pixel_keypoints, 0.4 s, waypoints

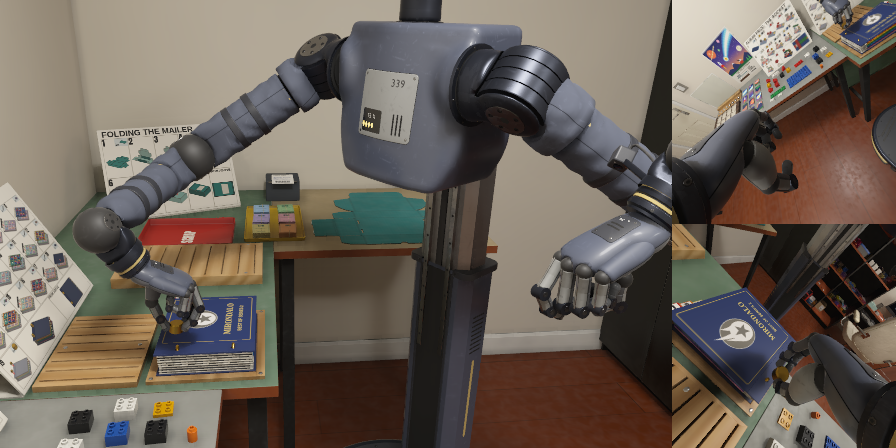R -287 177 1005, -2 94 35, 94 -10 34, 16, tips 15 33 123, 24 64 125, 5 64 125, -10 43 56, -22 42 51. L 281 112 656, -2 94 35, 98 -5 20, 22, tips 16 -21 107, 17 -73 108, 6 -44 74, -10 -40 66, -21 -39 60. Base. Camera 631, 2 -94 -35

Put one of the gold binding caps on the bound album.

R334558502333651504345649499t501519493i498490497m500489496r500499500l500500500 L758497500753639499725644501t500500500i500500500m500500500r500500499l500500500
